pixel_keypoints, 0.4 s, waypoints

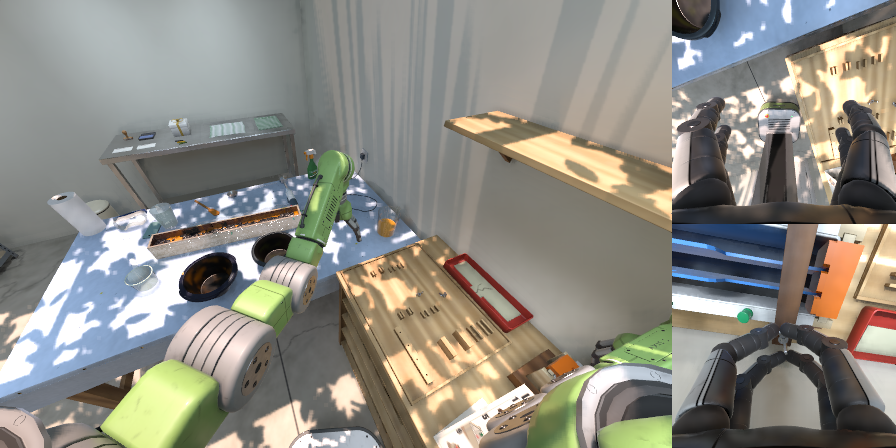R 710 380 589, 1 73 68, -56 -56 61, 0, tips 18 -12 146, 18 4 145, -18 8 146, -18 -5 144. L 1 38 749, 0 73 68, 100 -4 4, 126, tips 18 74 147, 18 -74 147, -18 -74 147, -18 74 147. Base. Camera 834, 0 -73 -69

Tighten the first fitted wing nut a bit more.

R809691498771719498762708498t500510495i500495498m500487494r500501500 L499474499521514499478517499 B500500500
